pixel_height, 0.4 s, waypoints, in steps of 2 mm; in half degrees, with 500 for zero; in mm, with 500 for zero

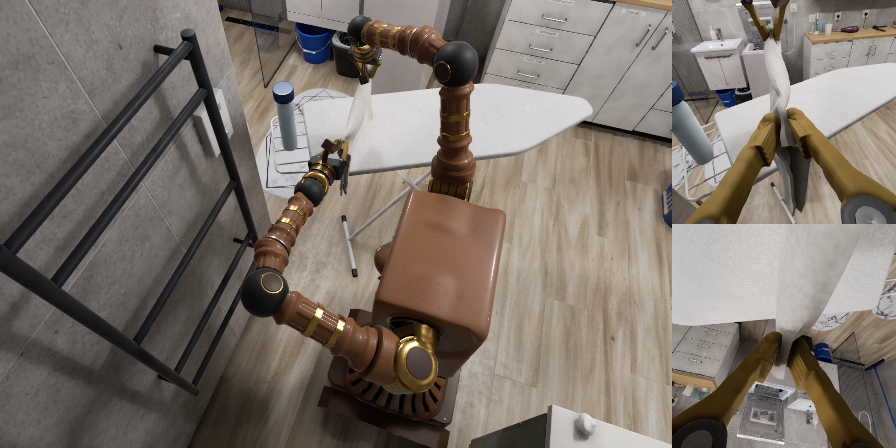R 98 829 1069, 16 90 40, -94 2 33, 5. L 13 857 795, 37 19 91, 92 -19 -34, 5. Camera 2017, 0 85 53, 100 0 0

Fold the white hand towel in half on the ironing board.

R395054619508500502501 L381139580502508490501
